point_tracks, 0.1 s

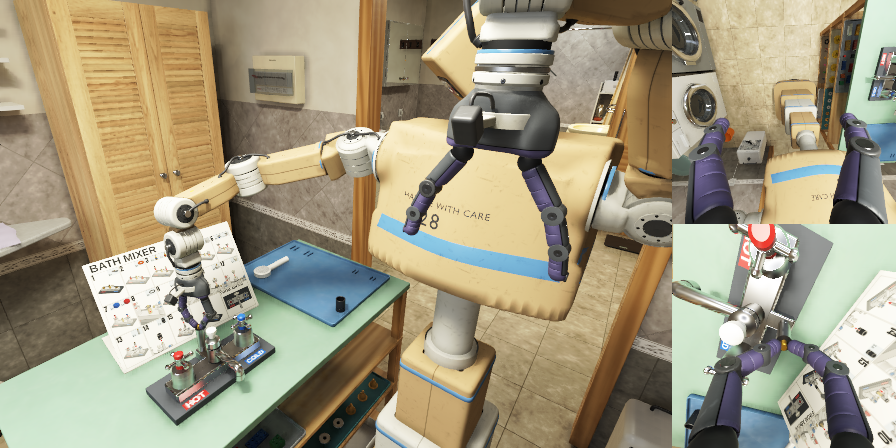R -353 256 949, -1 91 40, -95 -13 28, 7, tips 0 -11 145, 0 12 146. L 144 19 376, -2 92 39, -78 -26 57, 126, tips 0 75 146, 0 -74 147. Base. Camera 759, 1 -91 -40
0: (190.5, 282.9, 0.901)
1: (201.9, 323.6, 0.945)
2: (193.2, 321.5, 0.953)
3: (0.000, -0.011, 0.145)
4: (0.000, 0.012, 0.146)
10: (500.2, 120.2, 0.328)
11: (412.3, 222.7, 0.417)
12: (557.5, 265.0, 0.334)
13: (0.000, 0.075, 0.146)
14: (0.000, -0.074, 0.147)
base: (0.000, 0.000, 0.000)

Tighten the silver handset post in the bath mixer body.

0: (190.7, 282.3, 0.900)
1: (202.1, 322.7, 0.946)
2: (193.4, 321.2, 0.951)
3: (0.000, -0.012, 0.145)
10: (500.2, 120.2, 0.328)
11: (412.3, 222.7, 0.417)
12: (557.4, 265.1, 0.334)
